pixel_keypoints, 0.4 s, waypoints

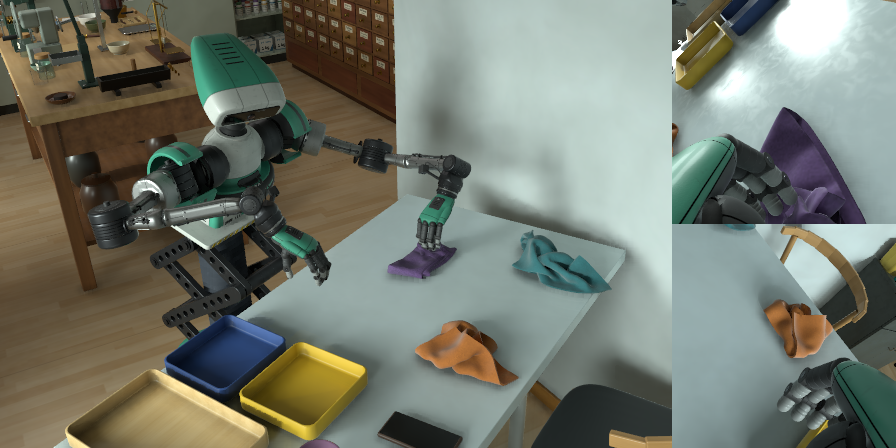R -71 117 1698, 6 88 47, 98 5 -21, 60, tips 15 9 124, 21 84 126, 4 84 125, -13 85 122, -27 87 109. L 263 50 2041, 6 88 47, 68 -39 63, 24, tips 15 -27 125, 21 -66 125, 4 -66 125, -13 -67 122, -28 -69 110. Base. Camera 1075, -6 -88 -47

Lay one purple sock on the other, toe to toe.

R465506500454572500484575500t500501500i500500500m500500500r500500500l500500500 L594452496600504498588516494t500509500i500492500m500492500r500492500l500491500
